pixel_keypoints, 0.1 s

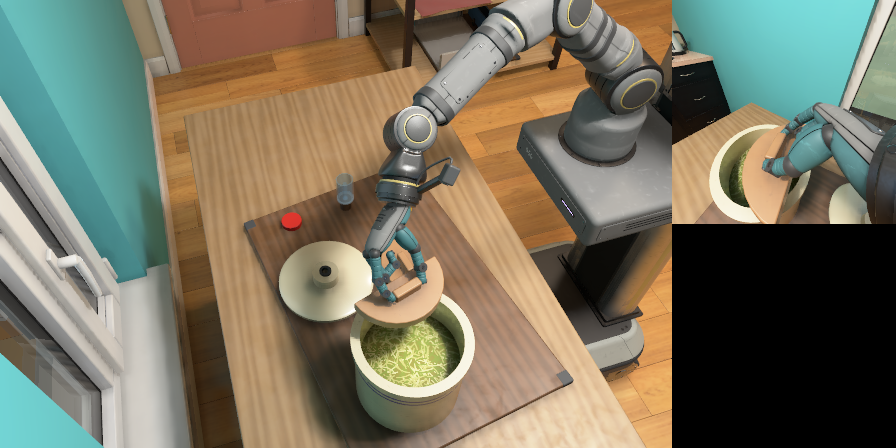R 96 87 818, 41 89 19, -84 45 -29, 26, tips 13 13 105, 12 64 105, 5 38 52. Base. Camera 1742, -5 -62 -78

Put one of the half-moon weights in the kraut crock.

R538525469589622476575643477t502515497i502485497m500500500
